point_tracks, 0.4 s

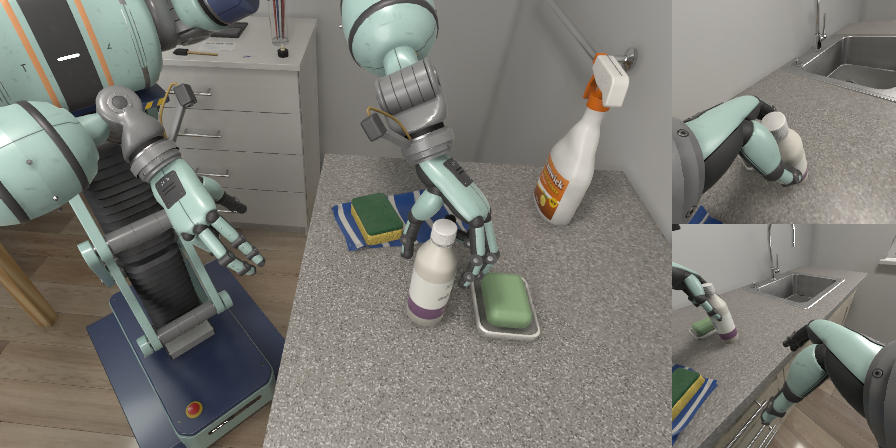R -128 14 601, 55 47 69, 29 66 -69, 96, tips 15 -12 123, 24 104 125, 6 106 125, -10 40 66. L 132 50 550, -18 87 45, -84 -38 40, 66, tips 15 -6 124, 23 -87 126, 6 -86 125, -10 -40 66. Camera 531, 0 -72 -70
0: (176.3, 188.4, 0.518)
1: (239.2, 206.9, 0.641)
2: (251.4, 262.8, 0.561)
3: (0.015, -0.012, 0.123)
4: (0.024, 0.104, 0.125)
5: (0.006, 0.106, 0.125)
6: (-0.010, 0.040, 0.066)
10: (466.3, 176.4, 0.496)
11: (406.6, 248.4, 0.568)
12: (468.5, 276.1, 0.533)
13: (0.015, -0.006, 0.124)
14: (0.023, -0.087, 0.126)
15: (0.006, -0.086, 0.125)
16: (-0.010, -0.040, 0.066)

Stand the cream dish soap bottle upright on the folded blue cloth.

0: (176.2, 188.4, 0.519)
1: (239.1, 206.9, 0.641)
2: (251.2, 262.8, 0.561)
3: (0.015, -0.012, 0.124)
4: (0.024, 0.105, 0.124)
5: (0.006, 0.105, 0.125)
10: (466.2, 176.1, 0.496)
11: (414.8, 251.9, 0.563)
12: (459.3, 271.8, 0.538)
13: (0.015, -0.016, 0.124)
14: (0.023, -0.074, 0.126)
15: (0.006, -0.078, 0.125)
